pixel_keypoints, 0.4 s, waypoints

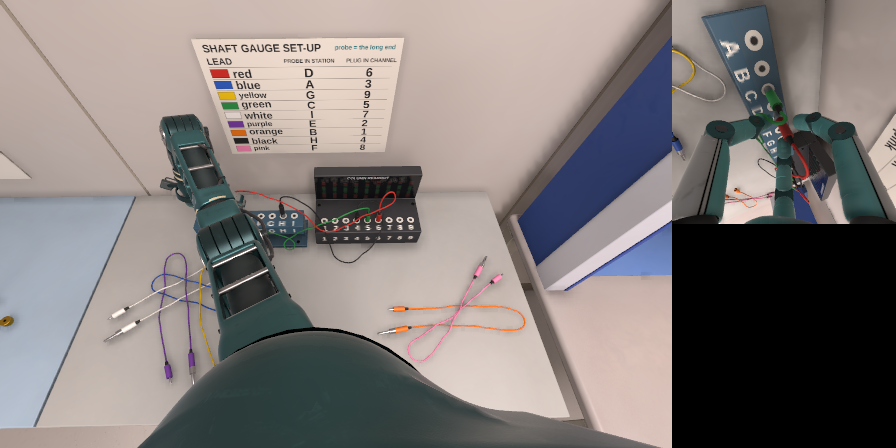R -266 -52 795, 27 26 93, 60 -80 5, 28, tips 0 -24 153, 18 11 153, -18 11 153. Base. Camera 1635, 0 -56 -83

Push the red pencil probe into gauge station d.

R367436501391475499401457501t500502500i500499500m500499500 B500500500
